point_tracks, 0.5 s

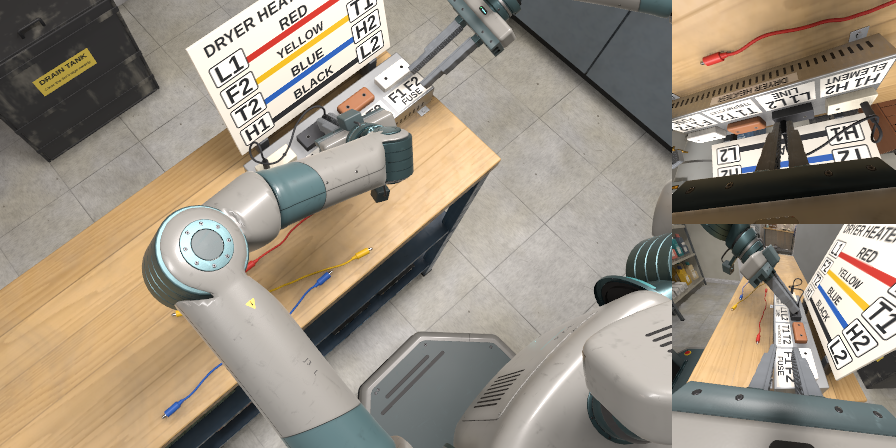R 163 -284 1053, -71 61 34, -54 -79 29, 28. L -15 -191 1044, -36 -35 87, -86 47 -17, 11. Base. Camera 1008, 0 -34 -94
0: (471.2, 27.0, 1.012)
1: (428.1, 82.4, 1.046)
2: (413.4, 64.4, 1.060)
10: (351.5, 134.9, 0.940)
11: (319.8, 125.2, 1.042)
12: (333.9, 118.0, 1.047)
base: (0.000, 0.000, 0.000)

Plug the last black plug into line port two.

0: (471.0, 26.8, 1.012)
1: (427.9, 82.1, 1.047)
2: (413.3, 64.2, 1.061)
10: (350.8, 132.6, 0.938)
11: (322.1, 122.6, 1.042)
12: (331.3, 117.9, 1.045)
